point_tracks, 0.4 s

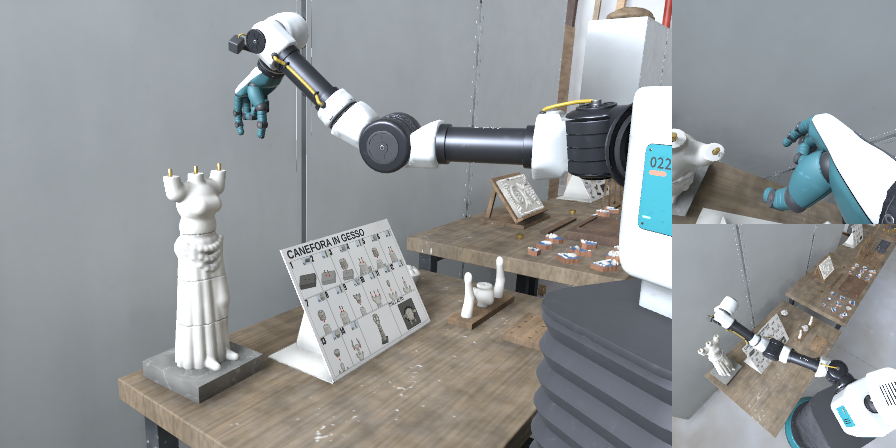R -184 -202 1174, -3 97 25, -66 -21 72, 41, tips 15 8 124, 15 85 126, 6 43 74, -10 40 66, -21 39 59. Base. Camera 585, 1 -97 -22
0: (249.2, 71.5, 1.144)
1: (257.4, 130.6, 1.152)
2: (241.8, 128.1, 1.196)
3: (0.015, 0.008, 0.124)
4: (0.015, 0.085, 0.126)
5: (0.006, 0.043, 0.074)
6: (-0.010, 0.040, 0.066)
7: (-0.021, 0.039, 0.059)
base: (0.000, 0.000, 0.000)

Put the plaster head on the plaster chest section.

0: (248.8, 71.8, 1.144)
1: (257.0, 130.8, 1.152)
2: (241.5, 128.4, 1.196)
5: (0.006, 0.043, 0.075)
base: (-0.029, 0.013, -0.225)
